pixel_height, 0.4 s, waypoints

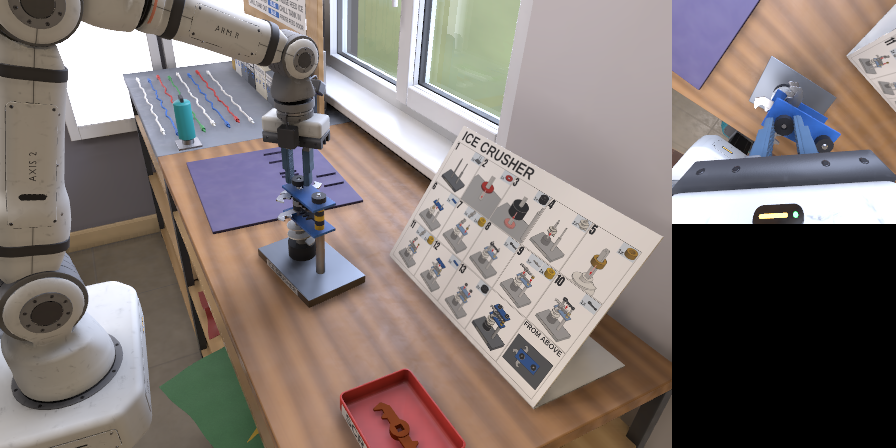R -70 446 853, 1 100 1, 94 -1 -33, 25. Camera 643, 0 54 84, 100 0 0

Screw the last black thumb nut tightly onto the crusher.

R297177197500602501475
